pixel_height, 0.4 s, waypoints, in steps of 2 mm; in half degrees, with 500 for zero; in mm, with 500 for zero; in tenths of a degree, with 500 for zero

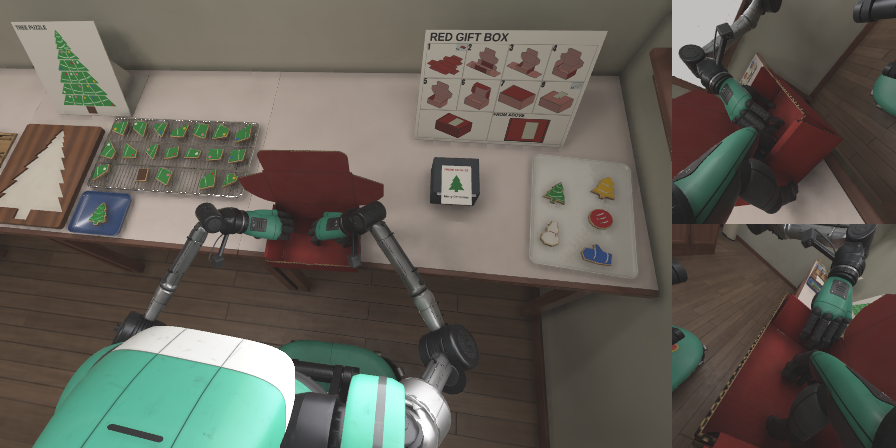R -125 947 331, -1 100 2, -98 -1 18, 59, tips 15 12 123, 21 88 125, 4 86 125, -13 87 122, -27 89 109. L -276 931 361, 5 96 29, -99 1 14, 26, tips 15 -25 124, 21 -62 124, 4 -69 126, -13 -70 122, -27 -72 109. Base. Camera 1764, -11 92 38, 99 12 0

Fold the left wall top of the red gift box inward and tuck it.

R333244401499500500502t500496501i500497501m500500500l500500500 L278232414496500500502t500500500i500497500m500499500r500500500l500500500 B500500500
